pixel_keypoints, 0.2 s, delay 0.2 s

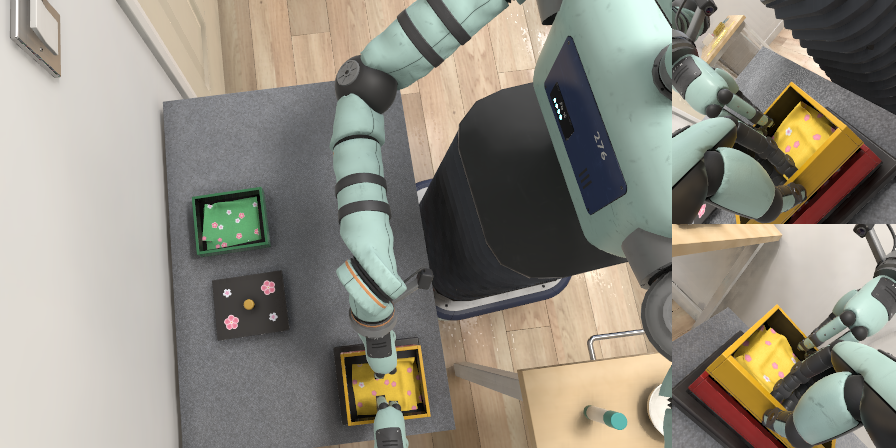R 71 200 806, 2 21 98, 9 97 -21, 0, tips 13 34 103, 18 46 104, 4 47 104. L 80 298 783, 1 20 98, 10 97 -20, 0, tips 14 -34 103, 18 -46 104, 4 -47 105. Base. Camera 918, -2 -21 -98

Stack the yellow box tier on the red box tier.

R549693506t502517492i499491496m500496498 L559812506552799505550778505t502484493i499510496m500504498 B500500500
